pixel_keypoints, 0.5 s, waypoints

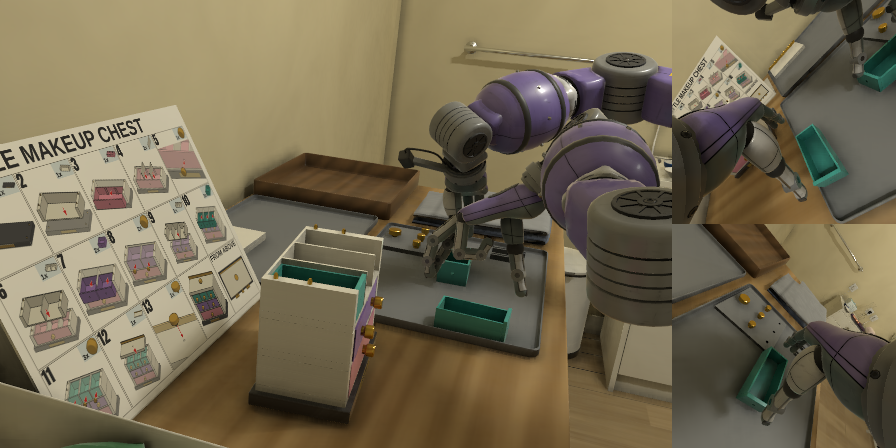R 208 27 1112, 8 96 26, 26 -28 92, 96, tips 15 -12 123, 24 106 124, 6 106 126, -10 41 66. L 186 71 888, -17 97 17, 93 21 -30, 96, tips 15 13 123, 24 -106 124, 6 -106 125, -10 -40 66. Base. Camera 426, 9 -94 -32

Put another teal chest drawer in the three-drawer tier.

R621417500t500500500i500500501m500499500r500500500 L654473532681616532597586532t500499500i500500500m500500500r500500500 B500500500
